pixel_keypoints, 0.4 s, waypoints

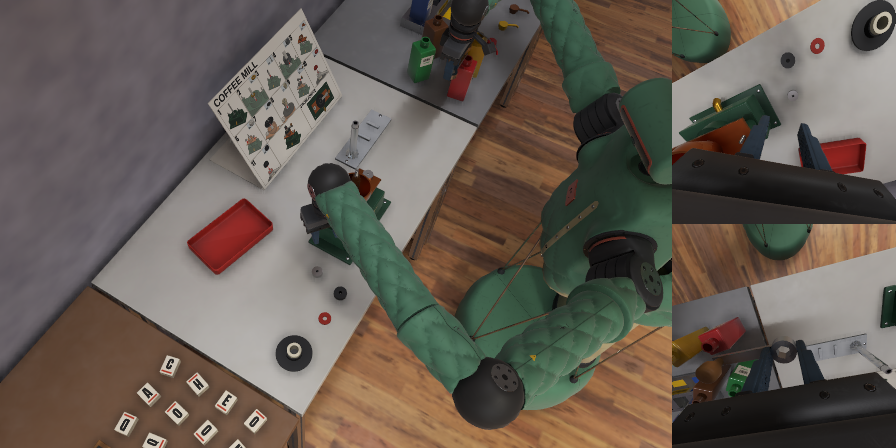R 308 -411 1586, -4 51 86, -51 73 -46, 34. L -24 25 1388, -5 51 86, -93 30 -23, 41. Camera 1384, 4 -51 -86

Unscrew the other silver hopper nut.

R623218500614266495612273505 L513405462501464461519440469
